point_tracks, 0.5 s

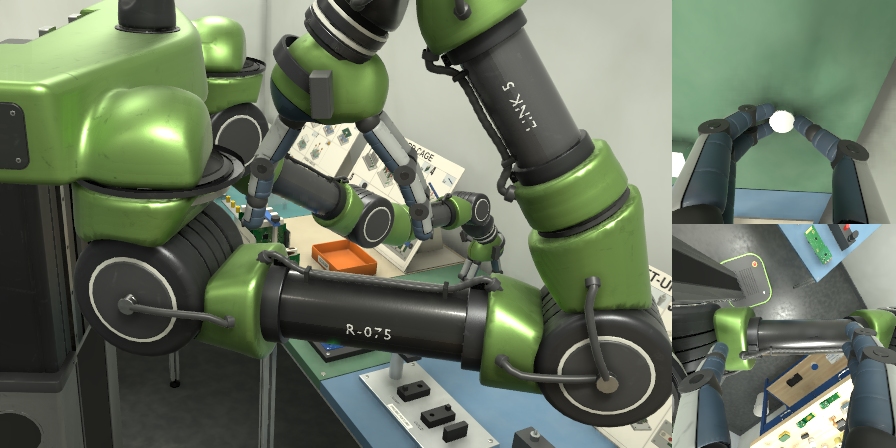R 0 -8 588, 5 88 48, 99 3 -14, 126, tips 0 -73 146, 12 74 147, -12 74 147. L 343 159 1669, -6 91 40, 89 -13 44, 19, tips 0 18 145, 12 -18 146, -12 -18 146. Base. Camera 1661, 6 -91 -40
0: (328.1, 74.3, 0.531)
1: (251.2, 211.3, 0.599)
2: (422.2, 215.5, 0.578)
3: (0.000, -0.073, 0.146)
4: (0.012, 0.074, 0.147)
5: (-0.012, 0.074, 0.147)
10: (485.6, 244.3, 1.621)
11: (484.6, 288.0, 1.678)
12: (471.5, 290.8, 1.661)
13: (0.000, 0.018, 0.145)
14: (0.012, -0.018, 0.146)
15: (-0.012, -0.018, 0.146)
base: (0.000, 0.000, 0.000)

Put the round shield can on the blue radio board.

0: (327.3, 74.1, 0.531)
1: (250.6, 211.1, 0.599)
2: (421.5, 215.3, 0.578)
3: (0.000, -0.074, 0.146)
10: (466.3, 235.0, 1.558)
11: (465.0, 275.6, 1.629)
12: (456.3, 278.6, 1.620)
13: (0.000, 0.009, 0.142)
14: (0.012, -0.012, 0.144)
15: (-0.012, -0.010, 0.144)
